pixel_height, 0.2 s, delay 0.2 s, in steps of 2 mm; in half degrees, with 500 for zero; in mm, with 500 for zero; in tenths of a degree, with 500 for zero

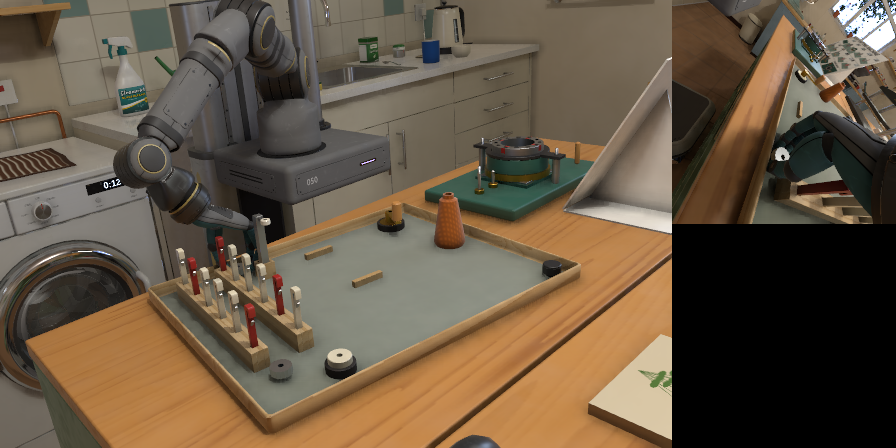R -190 387 858, 0 100 0, 95 0 33, 18, tips 13 24 105, 17 53 105, 3 56 106. Base. Camera 1264, -3 36 93, 100 9 0

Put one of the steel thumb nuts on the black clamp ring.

R229228470500500500485t500511497i500494498m501496499 B500500500
